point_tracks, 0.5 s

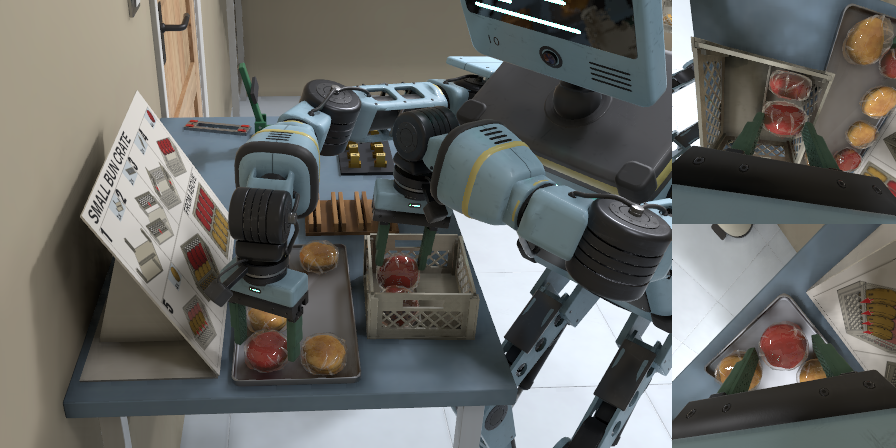R -98 168 1132, -1 86 51, -90 -22 36, 75. L 98 52 1211, -12 85 51, -99 -10 -7, 54. Base. Camera 756, 1 -86 -51
0: (262.7, 271.2, 1.070)
1: (295.7, 351.0, 1.114)
2: (237.2, 332.3, 1.149)
10: (413.9, 188.1, 1.150)
11: (376.0, 255.0, 1.208)
12: (424.0, 259.9, 1.213)
base: (0.000, 0.000, 0.000)

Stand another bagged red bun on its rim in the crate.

0: (262.8, 275.9, 1.074)
1: (295.6, 355.3, 1.118)
2: (237.3, 336.5, 1.152)
10: (411.5, 206.8, 1.161)
11: (375.0, 272.2, 1.220)
12: (420.7, 276.8, 1.225)
